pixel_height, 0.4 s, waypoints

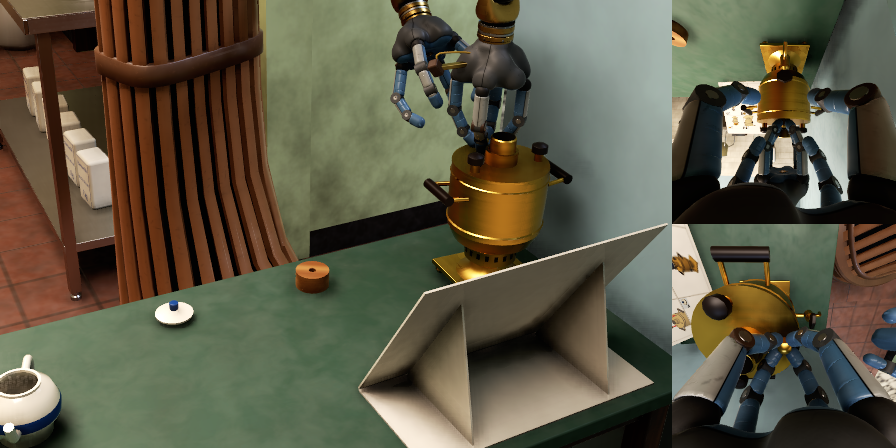R 275 651 1497, 0 100 0, 36 0 93, 14, tips 0 -16 178, 17 0 178, 0 18 178, -16 0 178. L 221 640 1620, 29 68 -67, 44 53 72, 95, tips 0 57 179, 57 0 178, 0 -57 179, -57 0 179. Base. Camera 908, 1 48 88, 100 -3 0

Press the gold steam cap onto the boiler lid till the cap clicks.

R483138258500500500486t500523485i466500476m500466476r533500476 L446105268t500500500i500500500m500499500r500500500 B500500500
